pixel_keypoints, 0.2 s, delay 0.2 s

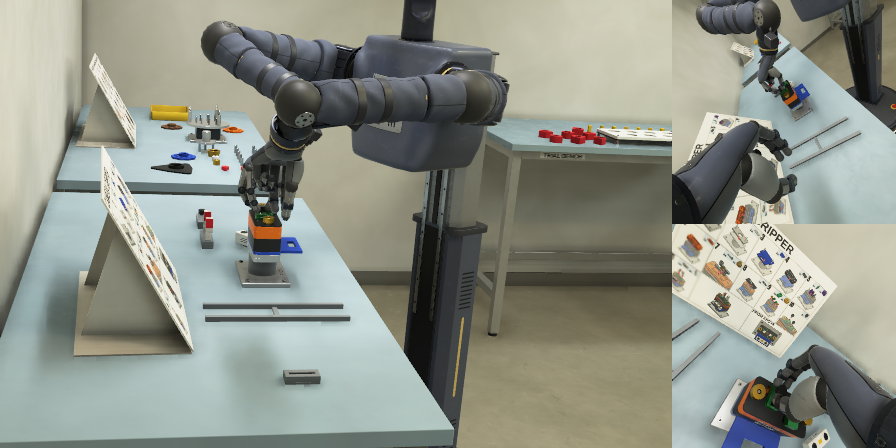R -151 -39 1907, -7 96 26, -99 -3 -15, 10, tips 15 33 124, 24 56 126, 6 60 126, -10 43 56, -22 42 51. L -89 -26 1587, -8 96 26, 29 28 -91, 26, tips 14 -26 124, 24 -67 125, 6 -67 125, -10 -40 66, -22 -39 60. Base. Camera 1490, 8 -96 -27

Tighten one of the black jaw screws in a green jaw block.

R427380501434467502414467499t500495500i500510500m500505500r500498503l500499502 L451372500450482499443469502t500500500i500500500m500500500r500500500l500500500
